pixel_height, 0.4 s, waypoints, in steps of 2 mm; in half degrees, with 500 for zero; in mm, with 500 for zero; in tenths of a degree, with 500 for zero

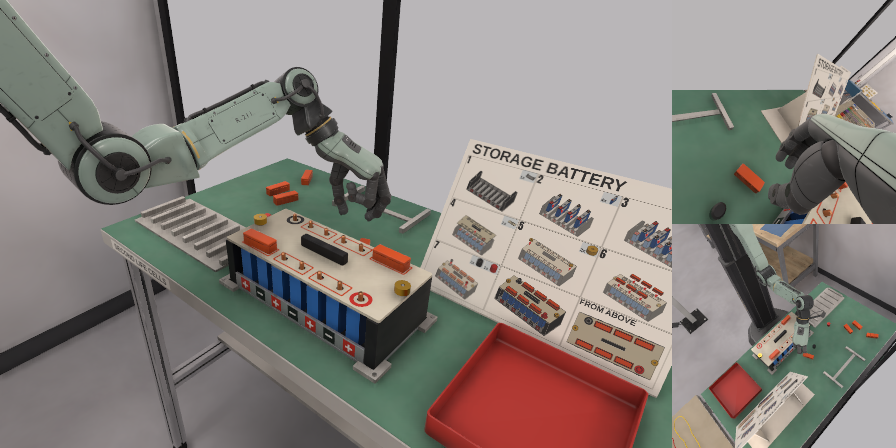R 50 430 823, -1 100 0, 98 1 -22, 35, tips 19 29 149, 31 83 150, 8 83 150, -13 49 79. Base. Camera 1414, 1 49 87, 100 -2 0

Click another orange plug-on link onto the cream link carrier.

R360237453500510499501t500500500i500500500m500500500r500500499 B500500500
